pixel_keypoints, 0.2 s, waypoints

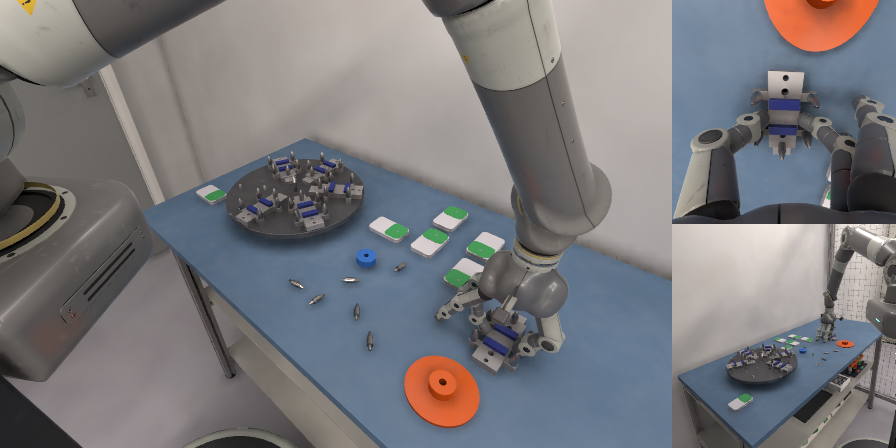R 280 186 611, 4 79 61, -71 -41 57, 37, tips 0 -32 175, 30 97 176, 0 28 178, -30 94 176. Base. Camera 556, -5 -79 -61

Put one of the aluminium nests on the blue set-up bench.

R684589498682678496646647501t500498500i500500500m500502500r500501500 B500500500
